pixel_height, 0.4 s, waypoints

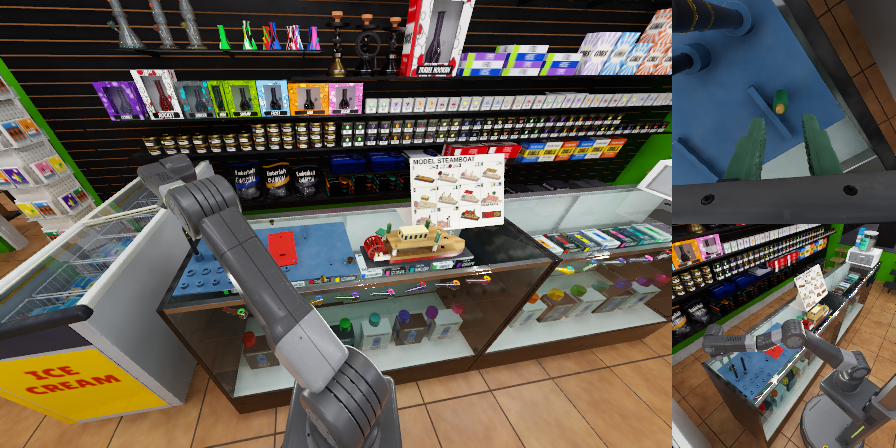R -482 493 660, 0 100 1, -93 0 36, 30. Head 4 36. Camera 579, 0 59 81, 100 0 0

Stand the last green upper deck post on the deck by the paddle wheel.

R208237036499499501500 E501500
